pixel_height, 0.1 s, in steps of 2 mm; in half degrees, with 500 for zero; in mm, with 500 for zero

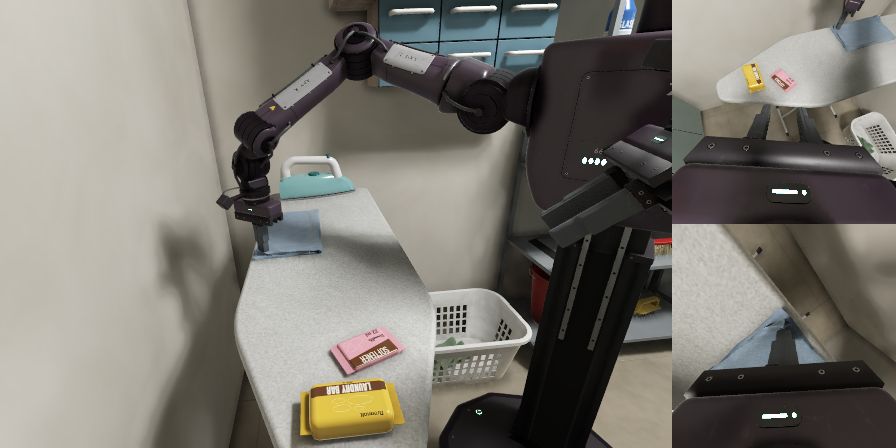R -196 371 750, 0 100 0, -87 0 50, 0. L 235 154 336, -69 68 24, 33 0 95, 38. Camera 1269, -2 39 92, 100 4 0

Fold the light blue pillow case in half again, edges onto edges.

R258248449500500500501 L559223558
